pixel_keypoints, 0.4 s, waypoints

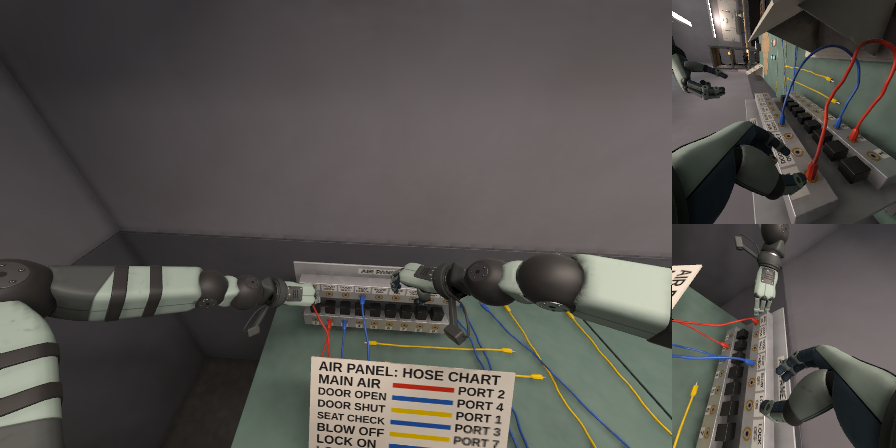R 163 160 512, 4 64 77, -75 -49 44, 36, tips 12 15 104, 20 63 105, 6 64 105, -8 34 55. L -77 205 624, 9 28 95, -100 0 10, 17, tips 12 -19 104, 13 -60 105, 6 -37 62, -8 -34 56. Base. Camera 1598, 0 -82 -58

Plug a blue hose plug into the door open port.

R579568517579609527559592517t500500500i500500500m500500500r500500499 L441591370441606376458595399t500500500i500501500m500500500r500500500 B500500500
